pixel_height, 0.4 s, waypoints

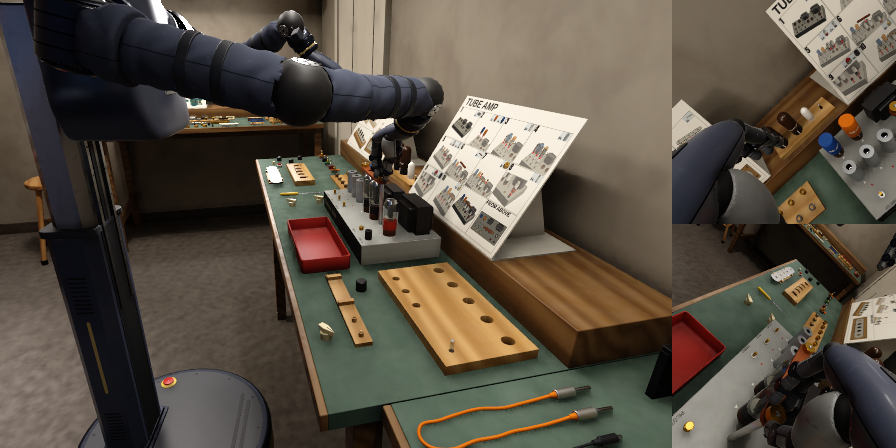R 108 269 955, -4 99 9, -40 -10 91, 15, tips 16 30 125, 24 59 126, 6 61 125, -10 40 66, -21 39 59. L -17 137 1247, 0 100 0, -100 0 -6, 96, tips 15 12 123, 21 -106 124, 4 -106 125, -13 -107 122, -28 -104 102. Base. Camera 450, 0 38 92, 100 0 0

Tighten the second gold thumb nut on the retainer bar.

R381173180500566500485t501518494i499493497m499494497r500500495l501501496 L329100313500500500500 B500500500
